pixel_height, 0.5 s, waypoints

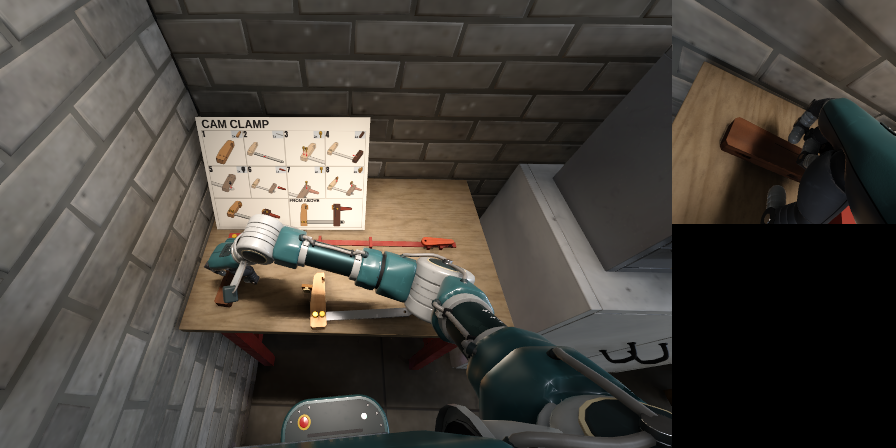R -238 627 277, 0 100 -1, -96 0 27, 30, tips 16 16 107, 16 77 108, 7 44 74, -10 40 66, -21 39 60. Base. Head -5 55. Camera 675, 0 82 57, 100 0 0

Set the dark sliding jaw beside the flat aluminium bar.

R228275038500484500501t500500500i500500500m500500500r500500500l500500500 B500500500
